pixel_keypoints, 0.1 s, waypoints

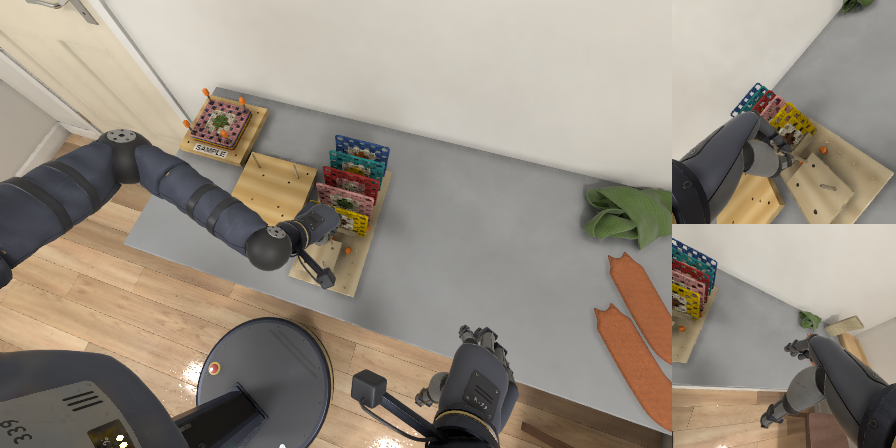R 158 203 436, 5 35 93, 67 -71 23, 96, tips 15 -12 123, 21 106 124, 4 106 125, -13 107 122, -28 104 102. L -15 25 694, 9 29 95, -61 77 -18, 0, tips 15 -38 125, 16 -55 126, 6 -44 67, -10 -41 60, -21 -40 54. Base. Camera 794, -5 -35 -93

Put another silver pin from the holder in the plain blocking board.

R641723500 L485489499489520499494510499t501495499i501505498m500500500r500500500l501500501 B501500500
